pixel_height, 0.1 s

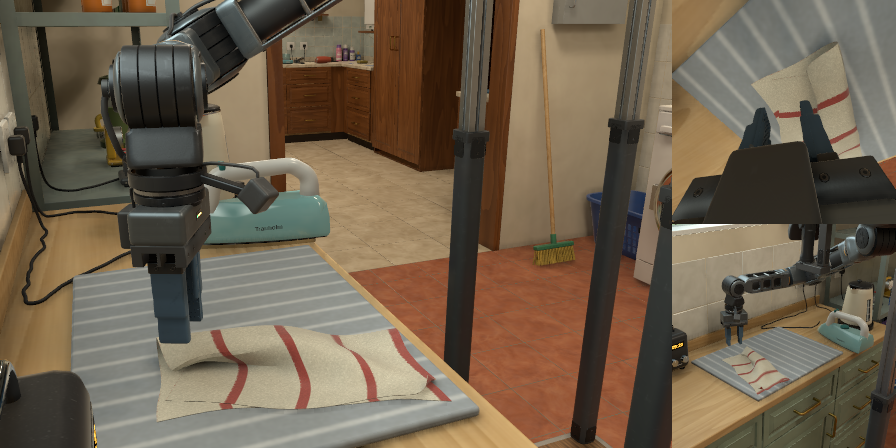R -152 273 549, 0 100 0, 4 0 100, 36. Camera 370, 0 30 95, 100 0 0

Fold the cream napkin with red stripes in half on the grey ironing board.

R181332083500500500500
